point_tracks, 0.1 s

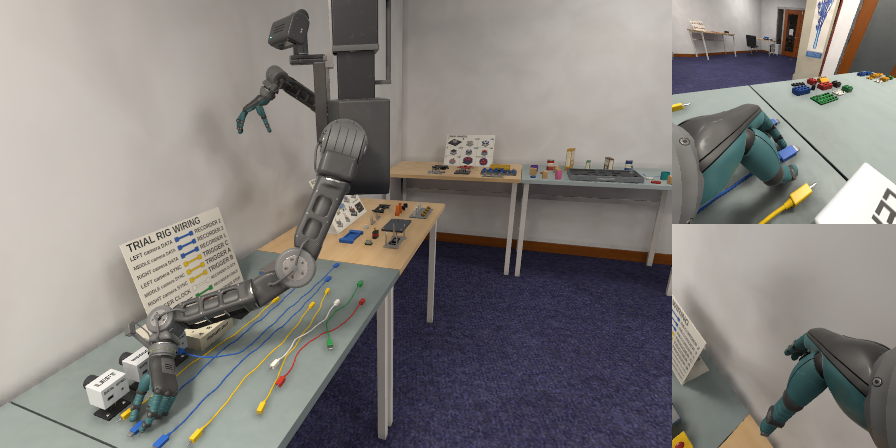R -323 -373 1629, 4 95 30, -100 3 4, 96, tips 15 -12 123, 21 106 124, 4 106 125, -13 107 122. L -431 431 898, -39 89 -22, -73 -16 66, 18, tips 17 -24 124, 15 -70 125, 7 -43 74, -10 -41 66. Base. Camera 681, -4 -95 -30
0: (250.6, 97.6, 1.592)
1: (268.2, 128.6, 1.627)
2: (239.2, 129.7, 1.631)
3: (0.015, -0.012, 0.123)
4: (0.021, 0.106, 0.124)
5: (0.004, 0.106, 0.125)
6: (-0.013, 0.107, 0.122)
10: (164.9, 366.8, 0.925)
11: (134.8, 415.9, 0.911)
12: (142.0, 424.1, 0.886)
13: (0.017, -0.024, 0.124)
14: (0.015, -0.070, 0.125)
15: (0.007, -0.043, 0.074)
16: (-0.010, -0.041, 0.066)
base: (0.000, 0.000, 0.000)

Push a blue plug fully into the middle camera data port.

0: (250.7, 97.5, 1.592)
1: (268.3, 128.5, 1.627)
2: (239.3, 129.6, 1.631)
10: (165.6, 368.1, 0.927)
11: (137.5, 419.0, 0.907)
12: (141.6, 423.6, 0.893)
13: (0.016, -0.037, 0.122)
14: (0.017, -0.056, 0.122)
15: (0.007, -0.043, 0.071)
16: (-0.010, -0.041, 0.063)
